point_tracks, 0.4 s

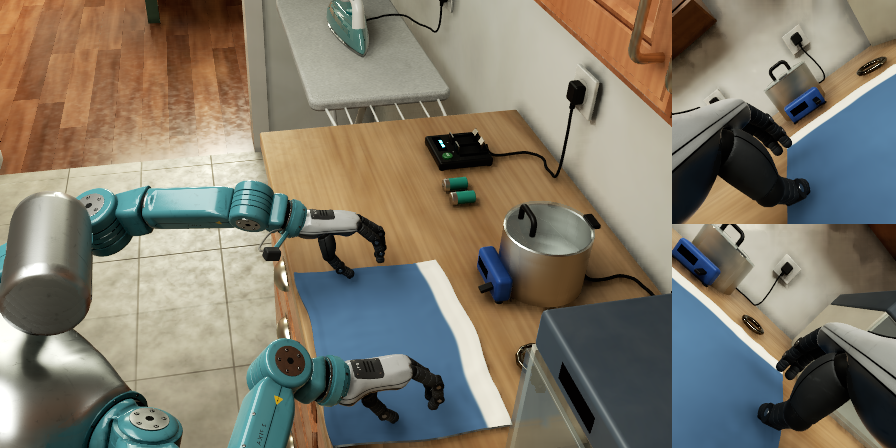R 105 257 1089, 46 66 60, 87 -48 -14, 44, tips 15 17 124, 21 76 125, 4 76 125. L 47 68 1344, 48 73 49, -86 50 12, 43, tips 15 -18 124, 21 -76 125, 4 -76 125. Camera 1806, 0 -80 -59
0: (373.1, 357.7, 1.018)
1: (389.8, 414.7, 1.094)
2: (429.7, 394.7, 1.085)
3: (0.015, 0.017, 0.124)
4: (0.021, 0.076, 0.125)
5: (0.004, 0.076, 0.125)
10: (328.4, 211.4, 1.286)
11: (346.4, 271.0, 1.348)
12: (377.9, 253.1, 1.340)
13: (0.015, -0.018, 0.124)
14: (0.021, -0.076, 0.125)
15: (0.004, -0.076, 0.125)

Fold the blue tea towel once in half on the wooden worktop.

0: (373.1, 359.2, 1.020)
1: (389.6, 416.2, 1.096)
2: (429.8, 396.1, 1.087)
4: (0.021, 0.077, 0.125)
10: (328.5, 212.5, 1.287)
11: (346.4, 272.0, 1.349)
12: (378.0, 254.0, 1.341)
13: (0.016, -0.018, 0.124)
